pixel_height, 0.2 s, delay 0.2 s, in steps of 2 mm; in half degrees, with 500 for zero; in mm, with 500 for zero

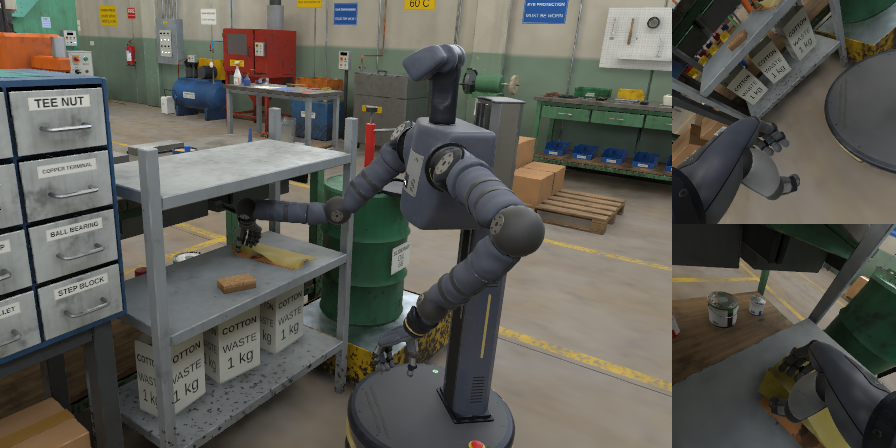R -324 731 1921, -23 97 7, 19 -3 98, 39, tips 15 20 124, 21 74 126, 4 75 125, -13 73 122, -27 74 109. L 185 763 1197, 7 99 -7, 74 -10 -66, 44, tips 15 -17 124, 21 -76 125, 4 -76 125, -12 -77 122, -28 -79 109. Camera 1375, 1 31 95, 100 -4 0

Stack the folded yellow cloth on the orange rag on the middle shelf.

R239245322500500500488t500504500i500491500m500492500r500493500l500493500 L399367306500500500499t500500500l500500500
